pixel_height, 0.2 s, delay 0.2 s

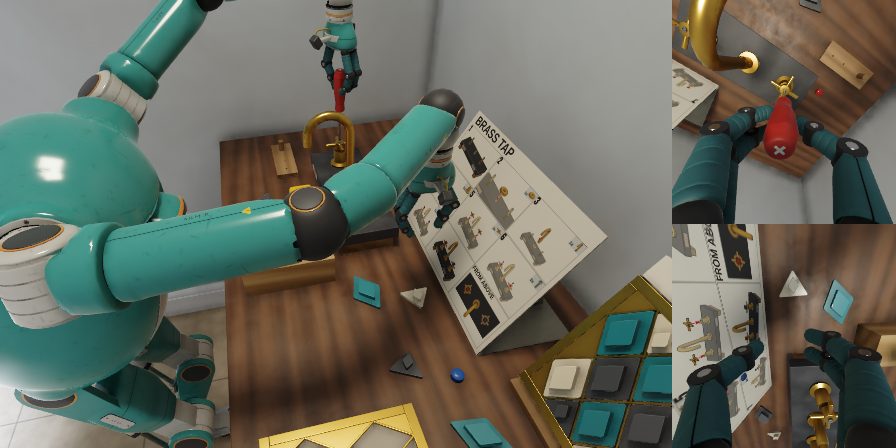R 159 543 627, 0 100 0, -97 0 -22, 44, tips 0 -31 146, 12 30 147, -12 30 147. L 1 413 988, 0 100 0, -66 0 75, 19, tips 0 18 145, 12 -19 146, -12 -16 146. Base. Camera 692, -1 65 76, 100 2 0

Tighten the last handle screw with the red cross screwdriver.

R423223149500500500499t500500500i500500500m500500500 L339085276499589500485t500491497i500512496m500504499 B500500500
